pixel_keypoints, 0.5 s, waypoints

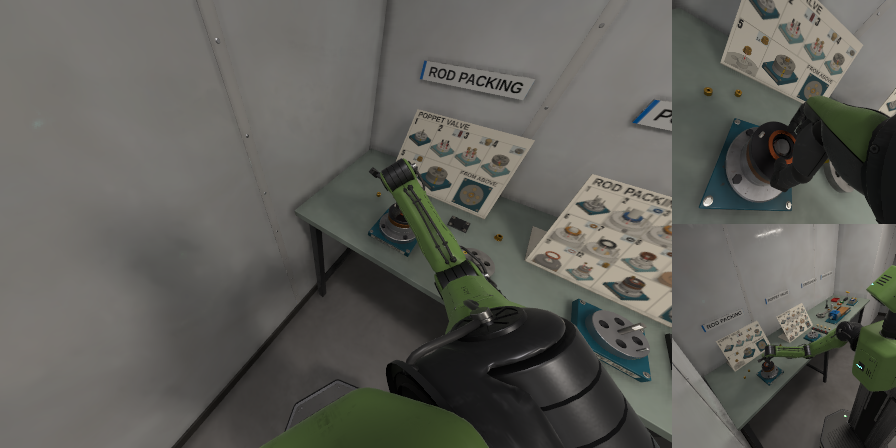R 227 -44 747, 0 66 75, 80 -45 40, 30, tips 15 16 108, 16 77 109, 7 45 63, -10 43 56. Base. Head -26 49. Camera 645, 0 -66 -75

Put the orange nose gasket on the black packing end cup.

R576438506562483510569477501t500504499i500497499m500500501r500500500 B500500500
